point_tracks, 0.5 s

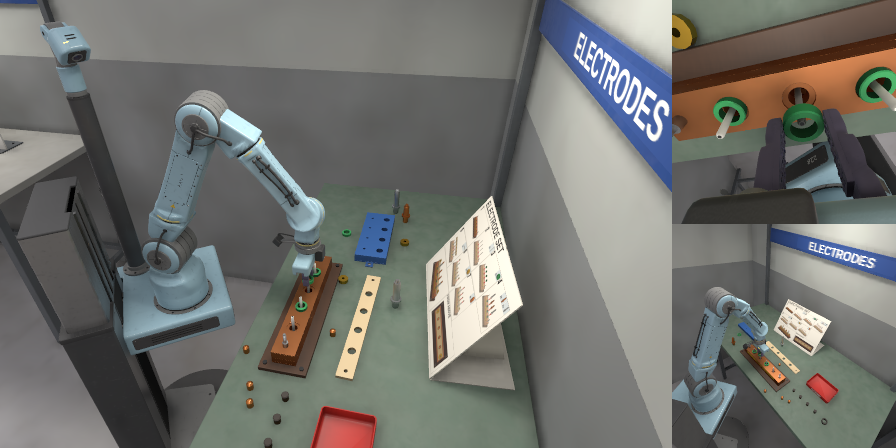R -72 135 1182, 1 82 57, -22 56 -80, 30. Base. Camera 1734, -1 -83 -56
0: (306.5, 236.9, 1.114)
1: (311.0, 266.4, 1.202)
2: (306.1, 278.2, 1.162)
base: (0.000, 0.000, 0.000)

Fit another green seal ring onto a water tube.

0: (306.9, 245.0, 1.129)
1: (310.0, 277.1, 1.205)
2: (308.1, 281.9, 1.189)
